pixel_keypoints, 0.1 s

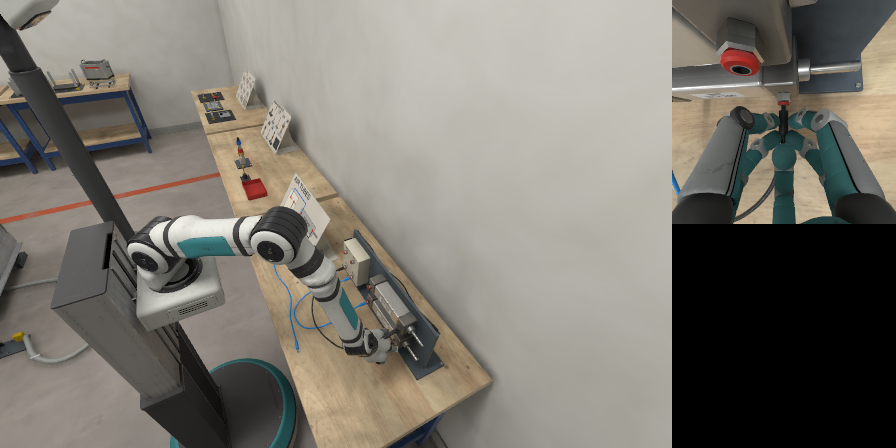R 163 429 1057, 41 40 82, -41 88 -23, 19, tips 0 -22 146, 21 -7 147, 6 6 142, 12 -17 93, -9 -4 143. Base. Camera 1090, 1 -76 -65

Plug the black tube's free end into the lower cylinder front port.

R535679500548677499545689501t500500500i500500500m489489489r500500500l515506489 B500500500
